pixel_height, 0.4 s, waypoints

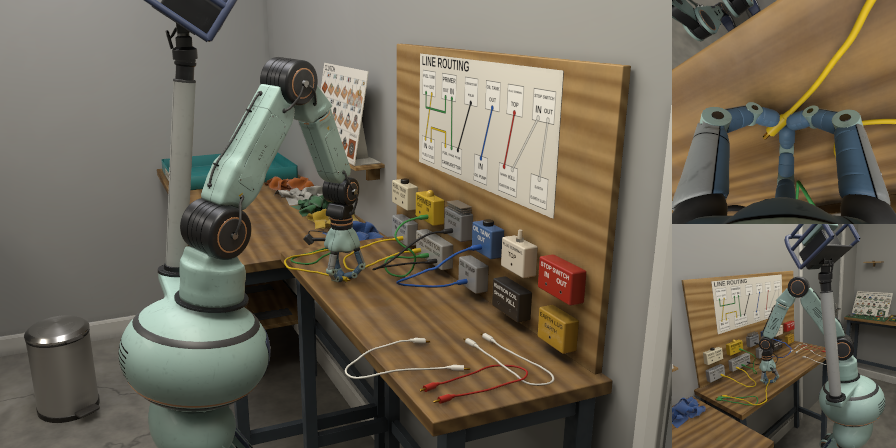R 1 713 1796, 0 100 0, 58 0 82, 8, tips 0 -14 132, 8 7 132, -7 8 131. Base. Camera 714, -1 29 96, 100 2 0

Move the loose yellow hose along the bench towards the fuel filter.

R342279001500500500510t500494500i505503500m495503500 B500500500
